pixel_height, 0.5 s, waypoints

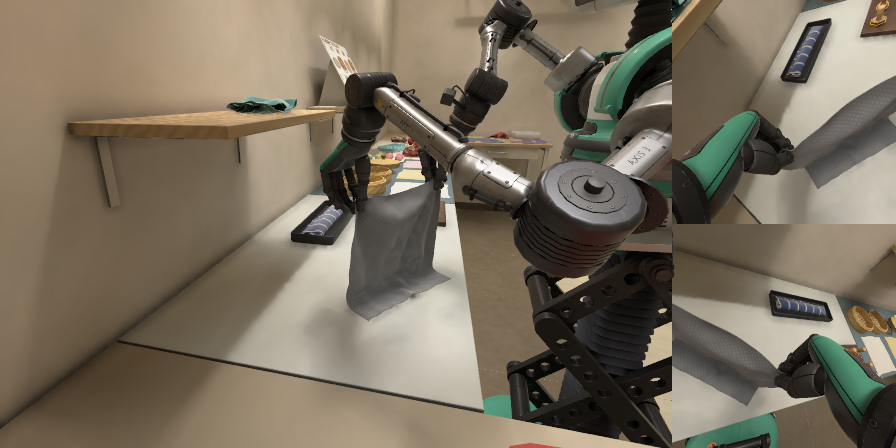R 220 190 813, 2 98 -18, -65 15 75, 0, tips 15 41 125, 20 51 126, 5 48 126, -12 47 122, -28 49 109. L 41 198 679, 18 98 -6, 57 -15 -81, 0, tips 15 -40 125, 23 -50 126, 4 -48 126, -13 -47 122, -28 -49 109. Base. Camera 406, 0 33 94, 100 0 0

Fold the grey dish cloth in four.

R422192190499500500501t502521491i499485494m500494496r500500500 L347212184498500500501t502478491i497514494m500506496r500500500l500500500
